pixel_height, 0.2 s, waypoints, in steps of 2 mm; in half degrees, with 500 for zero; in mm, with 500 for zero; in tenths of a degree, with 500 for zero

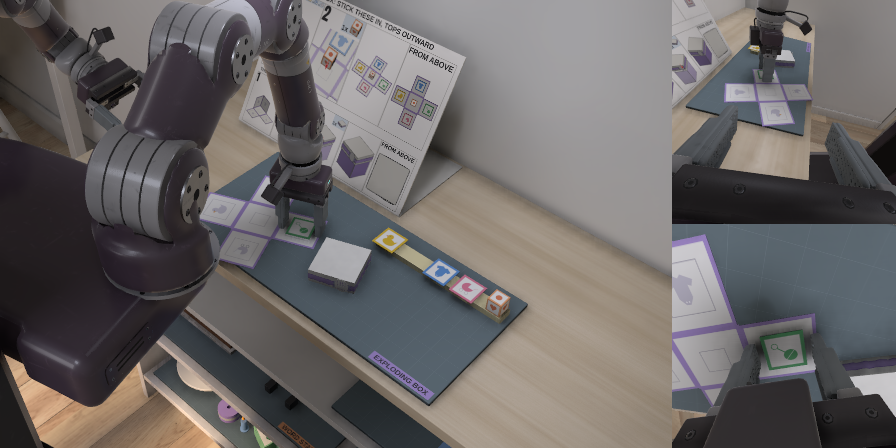R -46 992 1042, 0 100 0, 95 0 -32, 56. L -321 876 1179, 75 34 -56, -60 -1 -80, 94. Base. Camera 1816, 1 69 72, 100 -1 0

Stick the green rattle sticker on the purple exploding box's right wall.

R301221413500500500500 L145118470500500500500 B500500500
